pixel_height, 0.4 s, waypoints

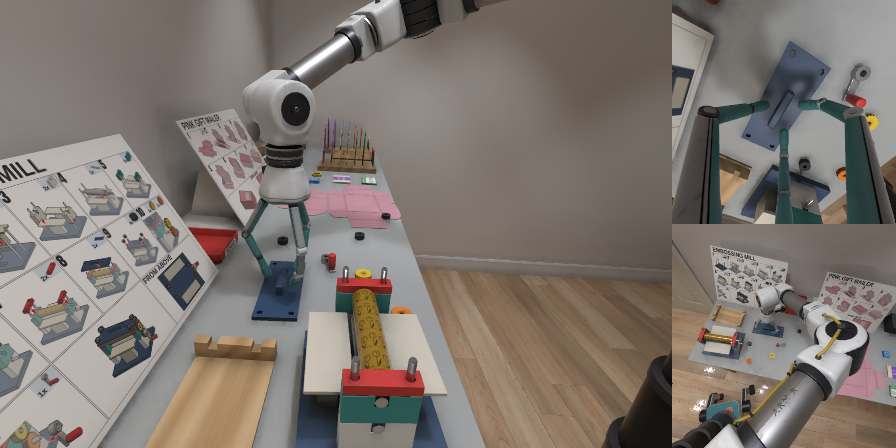R -76 329 550, 0 100 0, 100 0 0, 50, tips 0 -32 199, 27 16 199, -27 16 199. Base. Camera 364, 2 38 92, 100 -5 0

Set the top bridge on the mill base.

R285279021500499501500t500500500i499500500m500500500 B500500500
